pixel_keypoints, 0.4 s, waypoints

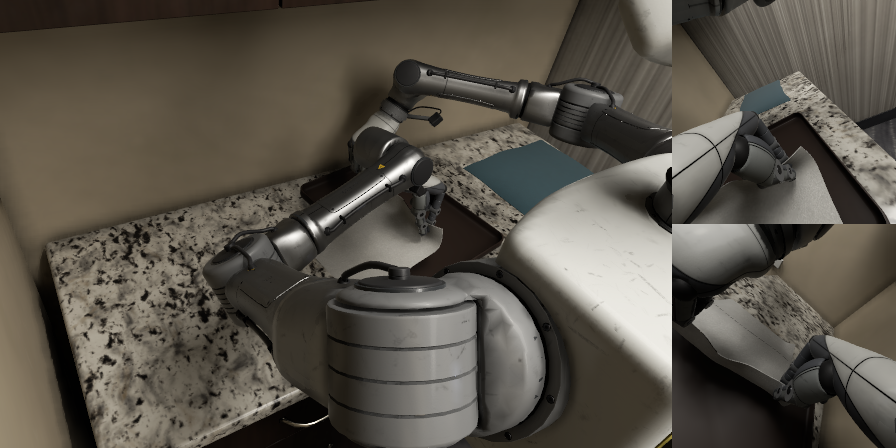R 68 -104 1167, -11 72 69, -77 38 -52, 0, tips 18 46 135, 17 60 137, 7 48 68, -11 47 60. L 187 5 1065, 7 83 56, -78 39 -49, 0, tips 17 -41 136, 18 -55 136, 7 -48 68, -11 -47 60. Camera 766, 11 -75 -66

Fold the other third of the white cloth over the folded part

R549351522555405531546413532t502523491i504474489m500500500r500499500 L602414521608481535614474531t503474490i504522491m500501501r500501500
